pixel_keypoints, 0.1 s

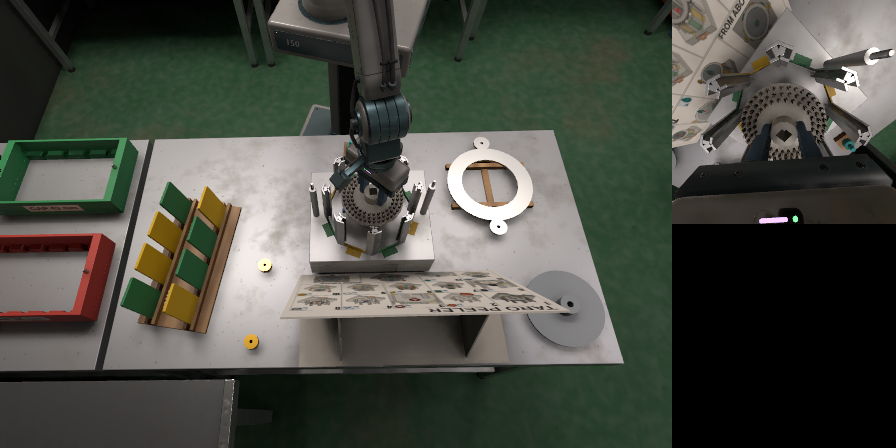R 73 -62 794, 2 43 90, -73 -61 31, 35. Base. Camera 848, -3 -43 -90

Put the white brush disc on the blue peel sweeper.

R539402503543464504526444500 B500500500
